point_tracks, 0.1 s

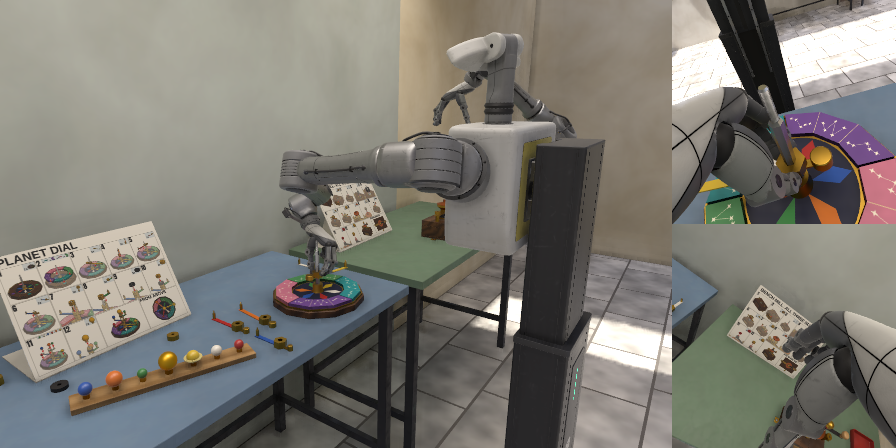R 422 -371 1715, 1 97 26, -79 -15 60, 104, tips 9 -10 133, 25 112 135, 7 113 135, -11 113 131. L -57 145 1469, -15 99 -6, -87 -10 49, 23, tips 16 -32 134, 26 -72 136, 7 -71 135, -11 -47 60. Base. Camera 611, -1 -97 -26
0: (452.4, 87.0, 1.685)
1: (467.0, 121.6, 1.678)
2: (435.2, 121.0, 1.752)
3: (0.009, -0.010, 0.133)
4: (0.025, 0.112, 0.135)
5: (0.007, 0.113, 0.135)
6: (-0.011, 0.113, 0.131)
10: (322.7, 231.4, 1.476)
11: (310.9, 268.3, 1.479)
12: (322.7, 270.4, 1.458)
13: (0.016, -0.032, 0.134)
14: (0.026, -0.072, 0.136)
15: (0.007, -0.071, 0.135)
16: (-0.011, -0.047, 0.060)
base: (0.000, 0.000, 0.000)

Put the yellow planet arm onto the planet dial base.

0: (452.4, 87.0, 1.684)
1: (466.9, 121.6, 1.678)
2: (435.2, 121.0, 1.752)
10: (322.8, 236.7, 1.480)
11: (312.9, 273.9, 1.480)
12: (320.6, 275.3, 1.466)
13: (0.015, -0.046, 0.130)
14: (0.024, -0.061, 0.133)
15: (0.007, -0.066, 0.133)
16: (-0.011, -0.046, 0.060)
